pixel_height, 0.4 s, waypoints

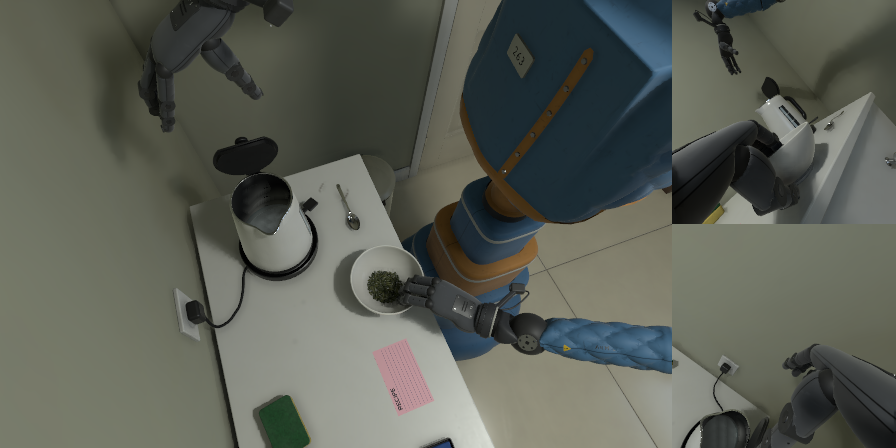R -180 393 376, 0 100 0, -95 0 -33, 96, tips 17 -13 122, 29 106 124, 6 107 125, -18 107 121. L 129 830 253, -58 77 26, 70 64 -31, 29, tips 17 -24 123, 26 -69 125, 6 -69 124, -15 -69 121. Camera 867, -4 89 45, 100 4 0

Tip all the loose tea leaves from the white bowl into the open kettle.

R209103474500500500500 L415293037500500500487t500495500i500508500m500508500r500507500
